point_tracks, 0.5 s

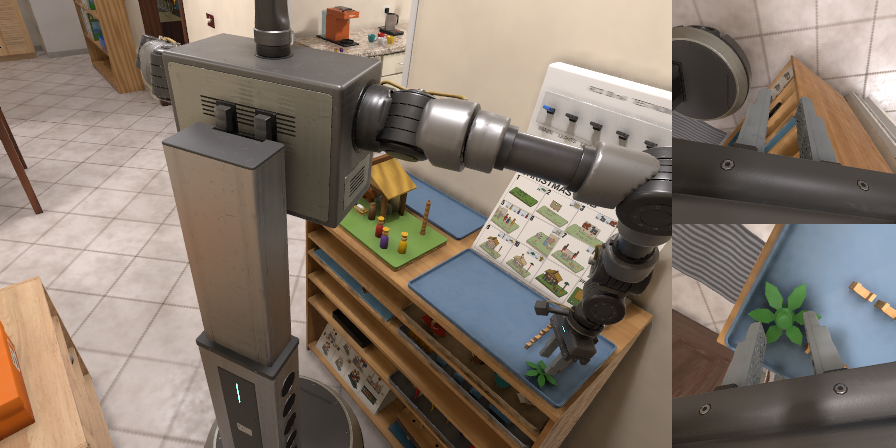R 483 310 955, -21 77 60, 14 -58 80, 36. L -312 -185 1455, -3 80 60, 47 -51 72, 25. Base. Camera 862, 4 -80 -59
0: (577.4, 326.8, 0.883)
1: (551.3, 370.6, 0.932)
2: (544.7, 349.6, 0.977)
10: (241.4, 137.3, 1.384)
11: (248.8, 166.6, 1.472)
12: (240.8, 172.1, 1.439)
base: (0.000, 0.000, 0.000)

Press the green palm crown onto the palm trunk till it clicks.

0: (573.8, 332.9, 0.894)
1: (548.3, 375.9, 0.943)
2: (541.9, 354.9, 0.988)
10: (241.5, 137.3, 1.384)
11: (248.9, 166.6, 1.472)
12: (240.8, 172.1, 1.440)
